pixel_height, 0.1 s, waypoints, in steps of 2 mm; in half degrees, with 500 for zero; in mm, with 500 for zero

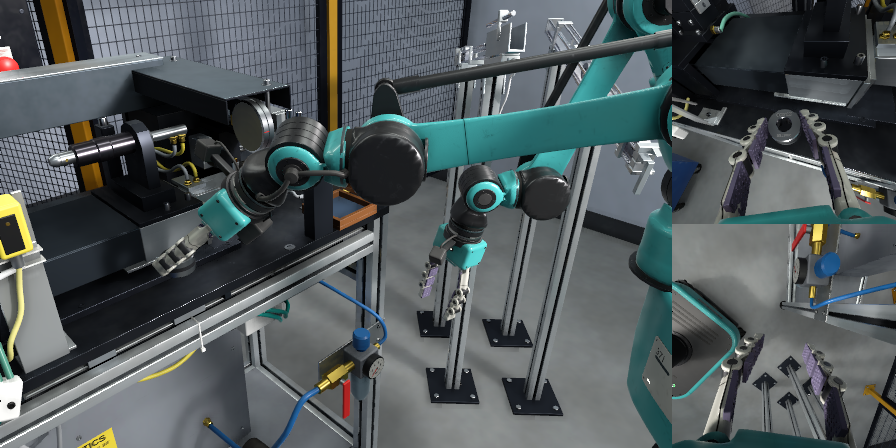R 201 623 861, -19 98 9, -56 -18 81, 60. L -220 381 639, -69 67 27, 36 0 93, 47. Camera 1349, 0 47 89, 100 0 0

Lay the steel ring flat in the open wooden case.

R437299363501499500500 L199248486499499500483
